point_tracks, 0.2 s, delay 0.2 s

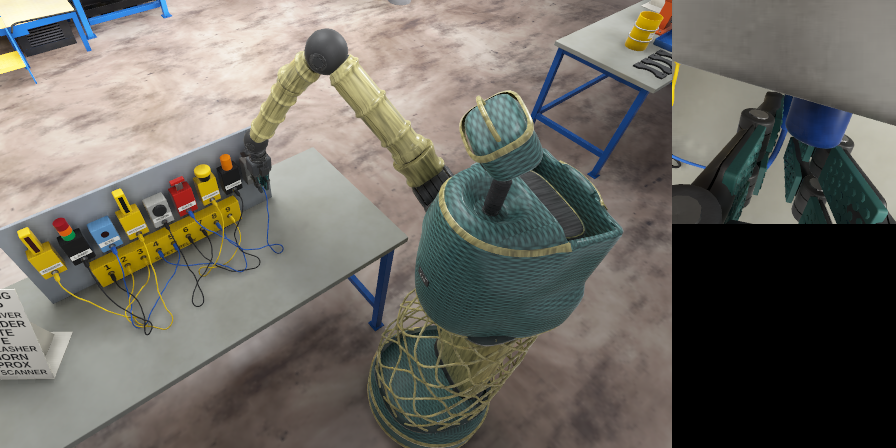R -291 -154 1743, -5 60 80, 81 -44 38, 13. Base. Camera 1433, 1 -65 -76
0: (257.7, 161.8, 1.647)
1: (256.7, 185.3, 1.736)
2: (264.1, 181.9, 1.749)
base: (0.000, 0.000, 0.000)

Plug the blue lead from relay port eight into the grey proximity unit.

0: (257.6, 161.3, 1.646)
1: (254.4, 185.7, 1.733)
2: (265.8, 180.5, 1.752)
